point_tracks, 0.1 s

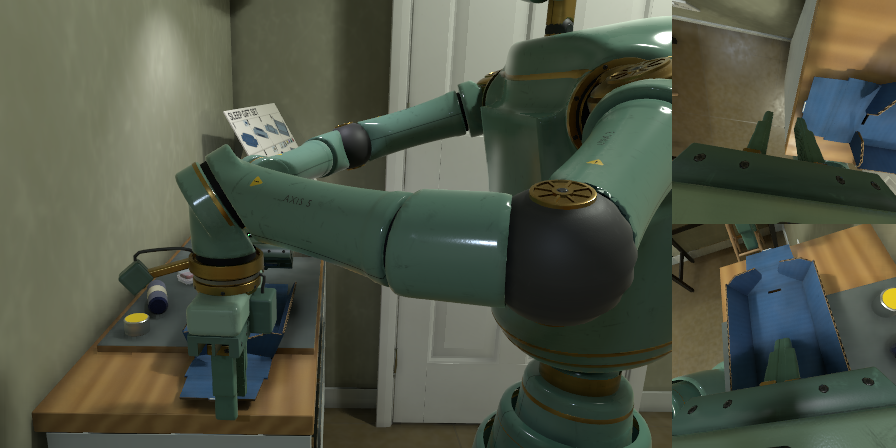R -123 123 762, -3 91 -41, -100 -3 2, 0. L -106 174 553, -2 97 26, 6 -26 96, 31. Base. Camera 349, 1 -96 -26
0: (255.4, 232.1, 0.811)
1: (254.4, 310.7, 0.761)
2: (240.2, 310.3, 0.762)
10: (226.5, 283.9, 0.522)
11: (236.5, 380.6, 0.578)
12: (224.3, 408.9, 0.529)
base: (0.000, 0.000, 0.000)

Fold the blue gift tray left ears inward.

0: (255.1, 238.6, 0.813)
1: (254.7, 317.8, 0.765)
2: (240.6, 317.5, 0.766)
10: (225.5, 275.8, 0.523)
11: (237.0, 372.1, 0.581)
12: (221.7, 401.7, 0.528)
